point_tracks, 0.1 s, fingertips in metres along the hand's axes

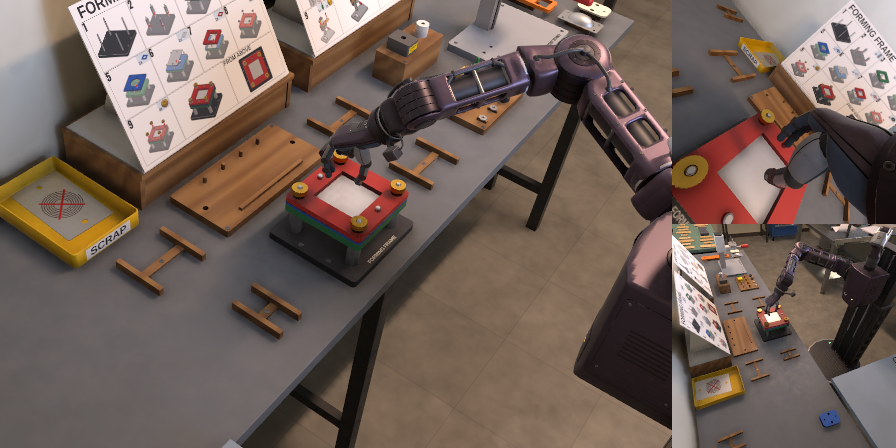R 14 -85 1449, -11 71 70, -92 -34 20, 39, tips 13 13 105, 20 65 106, 5 65 105, -8 33 55, -18 33 50. Base. Camera 1080, 11 -71 -69
0: (351.9, 117.5, 1.365)
1: (359.2, 178.9, 1.443)
2: (327.5, 167.8, 1.455)
3 thumb: (0.013, 0.013, 0.105)
4 index: (0.020, 0.065, 0.106)
5 middle: (0.005, 0.065, 0.105)
6 ring: (-0.008, 0.033, 0.055)
7 little: (-0.018, 0.033, 0.050)
base: (0.000, 0.000, 0.000)

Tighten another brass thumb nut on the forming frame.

0: (374.2, 117.1, 1.372)
1: (380.9, 173.6, 1.459)
2: (347.1, 171.6, 1.453)
3 thumb: (0.013, 0.014, 0.105)
4 index: (0.020, 0.064, 0.106)
6 ring: (-0.008, 0.034, 0.055)
7 little: (-0.017, 0.033, 0.050)
